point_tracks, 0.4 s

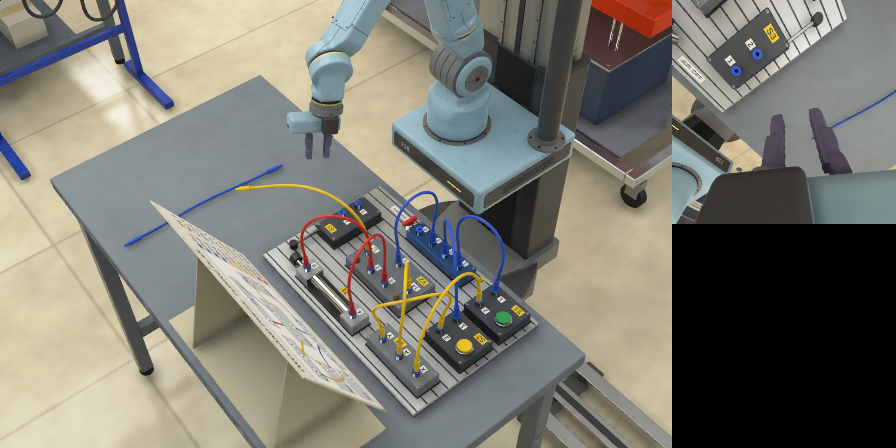R -26 -151 1802, -6 86 51, -96 9 -27, 26. Base. Camera 1398, -5 -67 -74
0: (325.9, 97.2, 1.740)
1: (333.1, 149.9, 1.808)
2: (312.0, 151.4, 1.796)
base: (0.000, 0.000, 0.000)

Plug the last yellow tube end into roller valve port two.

0: (314.8, 93.3, 1.739)
1: (314.4, 142.5, 1.820)
2: (295.0, 144.5, 1.798)
